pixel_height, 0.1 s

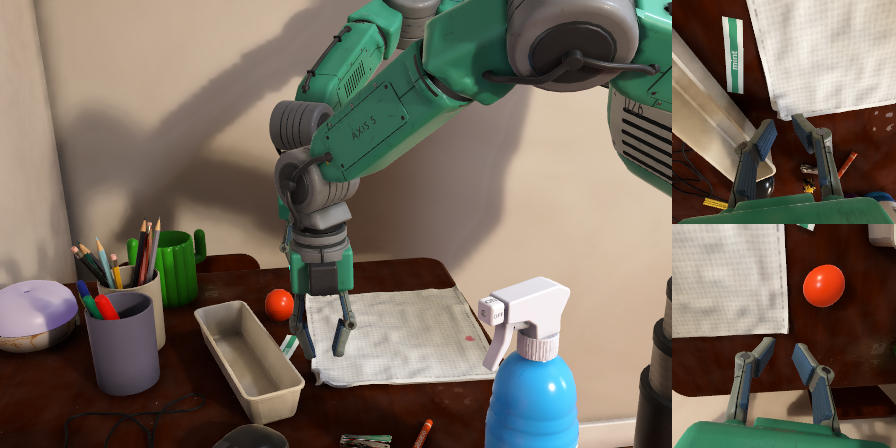R -55 464 1068, 0 100 0, -98 0 19, 25. L -28 464 825, 0 100 0, 99 0 10, 23. Base. Camera 515, -1 35 94, 100 3 0

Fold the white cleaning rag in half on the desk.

R303241092500477500503 L318317092500499500505 B500500500
